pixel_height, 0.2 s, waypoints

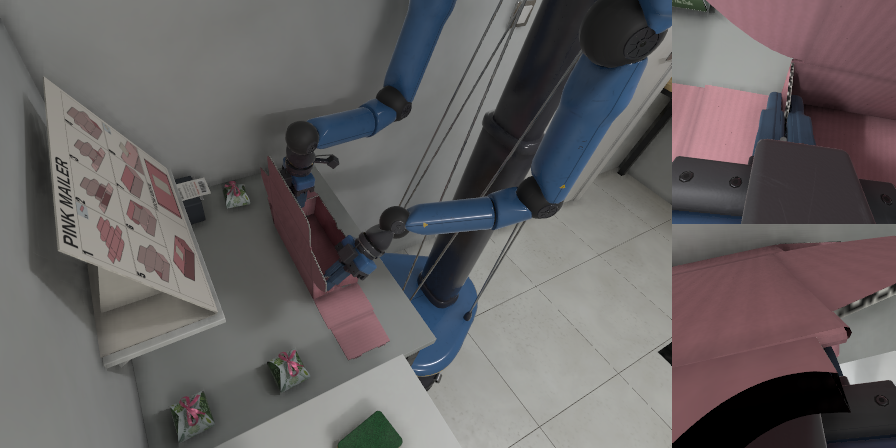R -47 772 773, -6 99 13, -46 -14 88, 35. L 41 820 538, -67 65 -35, -46 0 89, 7. Base. Camera 875, 6 75 66, 100 -8 0

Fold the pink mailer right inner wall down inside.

R293195101495500498538 L325283051500500498494
